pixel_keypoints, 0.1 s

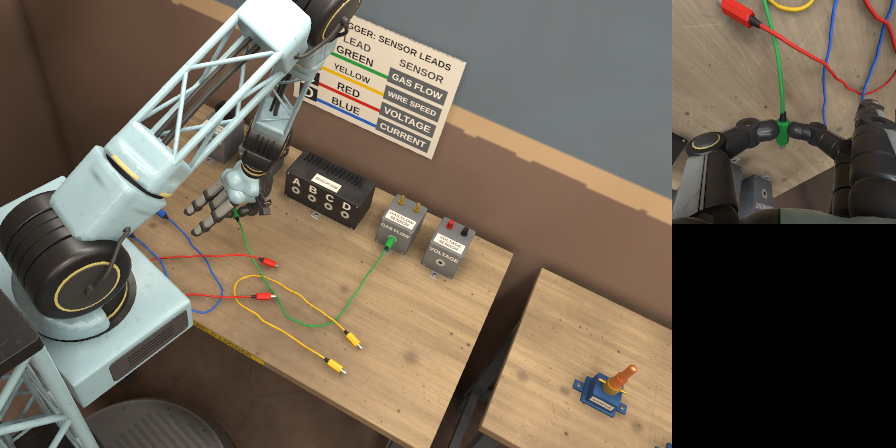R -249 -22 1455, -37 57 73, -84 13 -53, 8, tips 0 -18 157, 30 104 173, 0 14 159, -30 104 173. Base. Camera 1227, 13 -62 -77

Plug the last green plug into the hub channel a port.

R428434506415476504407474507t500516490i500503498m500474482r500503498 B500500500
